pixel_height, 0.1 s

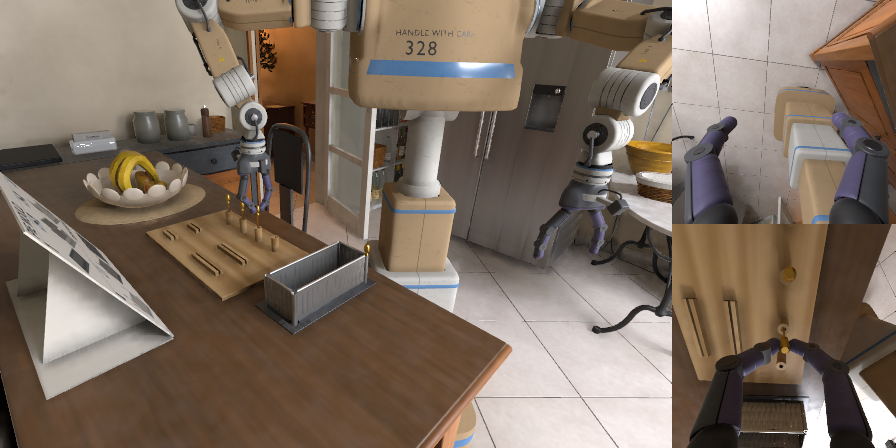R -197 372 903, 0 100 0, 69 0 72, 7, tips 0 -11 146, 0 12 146. L 481 350 666, 0 100 0, -98 0 -19, 113, tips 0 65 146, 0 -65 147. Base. Camera 481, 1 42 91, 100 -3 0

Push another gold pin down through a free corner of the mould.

R255195141500500500493t500515492i500477488 L566249131500500500499i500500500 B500500500
